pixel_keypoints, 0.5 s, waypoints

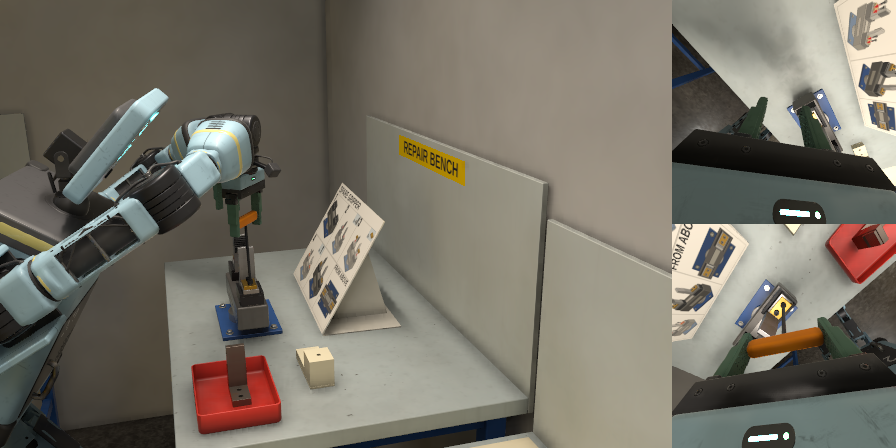R -198 2 1499, 2 96 28, -36 27 -89, 89. L -287 -48 1801, 2 96 28, 86 12 -50, 46. Base. Camera 1546, -2 -96 -28

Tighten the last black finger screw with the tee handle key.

R407421502432499473388501533 L388405500 B500500500
